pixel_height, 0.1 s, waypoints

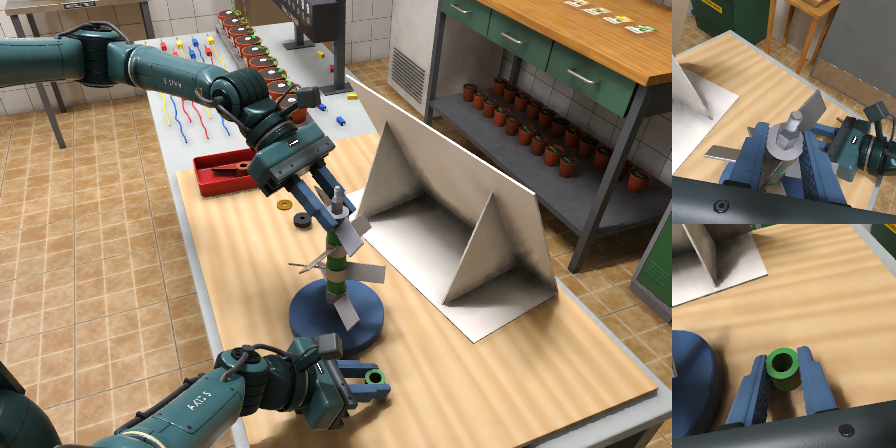R 55 624 424, 79 50 35, 40 0 -92, 25. L 3 433 551, 63 57 -53, -64 0 -77, 29. Camera 656, 0 63 77, 100 0 0

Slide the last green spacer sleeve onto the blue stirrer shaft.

R373380031500500500475 L336213224500499500514
